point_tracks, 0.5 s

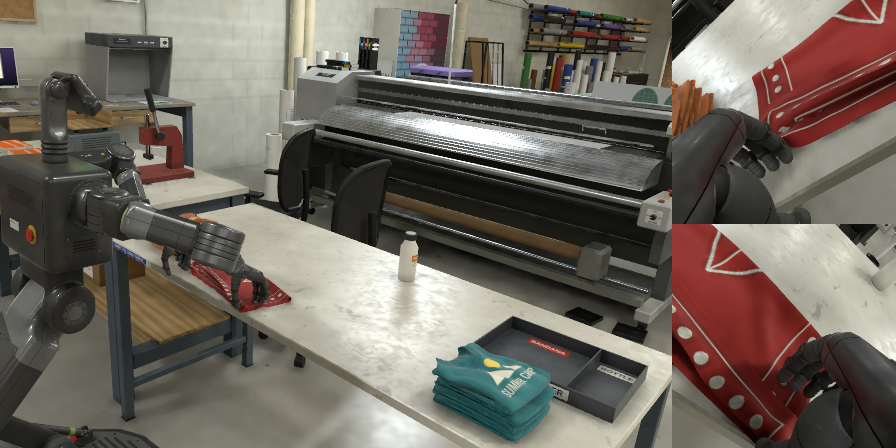R -257 221 1715, -4 94 33, 66 -23 72, 54, tips 15 12 125, 21 81 125, 4 82 125, -13 82 122, -28 84 109. L -507 143 1898, -3 94 34, -66 23 -71, 44, tips 15 -17 124, 21 -76 126, 4 -77 125, -13 -76 121, -28 -78 109. Base. Camera 778, 6 -95 -31
0: (245.4, 261.4, 1.675)
1: (235.8, 303.9, 1.688)
2: (255.4, 295.7, 1.742)
3: (0.015, 0.012, 0.125)
4: (0.021, 0.081, 0.125)
5: (0.004, 0.082, 0.125)
6: (-0.013, 0.082, 0.122)
7: (-0.028, 0.084, 0.109)
10: (173.6, 232.7, 1.858)
11: (167.3, 270.9, 1.876)
12: (184.4, 265.1, 1.921)
13: (0.015, -0.017, 0.124)
14: (0.021, -0.076, 0.126)
15: (0.004, -0.077, 0.125)
16: (-0.013, -0.076, 0.121)
17: (-0.028, -0.078, 0.109)
base: (0.000, 0.000, 0.000)

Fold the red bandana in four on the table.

0: (245.8, 251.0, 1.668)
1: (236.1, 293.8, 1.681)
2: (255.8, 285.9, 1.734)
3: (0.015, 0.013, 0.125)
5: (0.005, 0.082, 0.125)
7: (-0.028, 0.083, 0.109)
10: (174.7, 223.5, 1.851)
11: (168.1, 261.9, 1.868)
12: (185.1, 256.4, 1.914)
16: (-0.013, -0.076, 0.122)
